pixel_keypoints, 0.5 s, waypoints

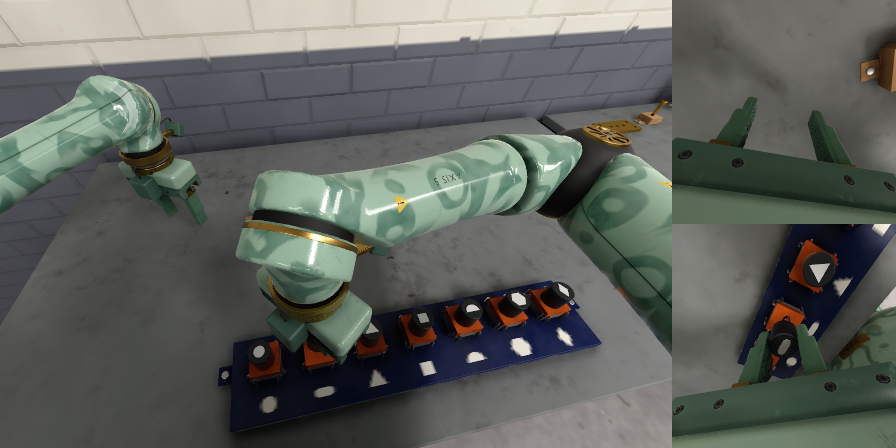R -24 140 345, -1 65 76, 77 49 -41, 29. L -295 -21 535, 1 66 75, 95 23 -21, 60. Base. Head 0 49. Camera 442, 0 -66 -75

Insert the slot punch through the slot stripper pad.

R476614566470658543493688557 B500500500 E501500
